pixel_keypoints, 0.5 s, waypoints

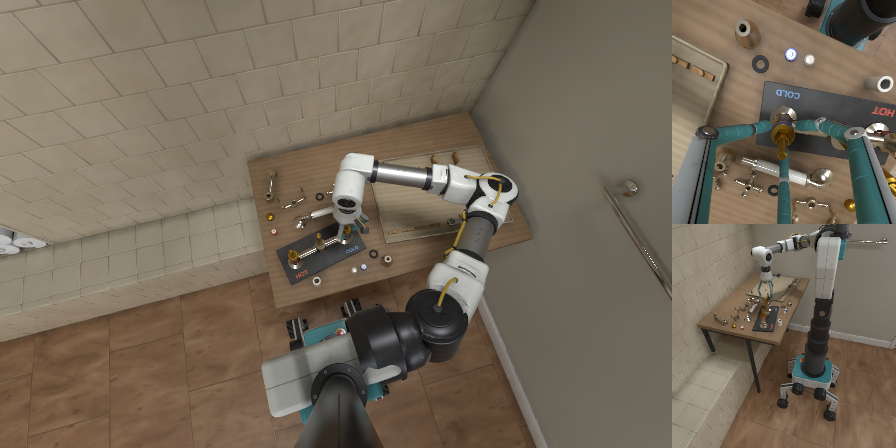R 34 19 1066, 1 36 93, -99 12 -4, 39, tips 0 -26 200, 22 13 200, -23 13 199. Base. Camera 1864, 0 -36 -93

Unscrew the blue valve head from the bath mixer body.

R510488503514506502504509503t500514497i484491496m515491496 B500500500
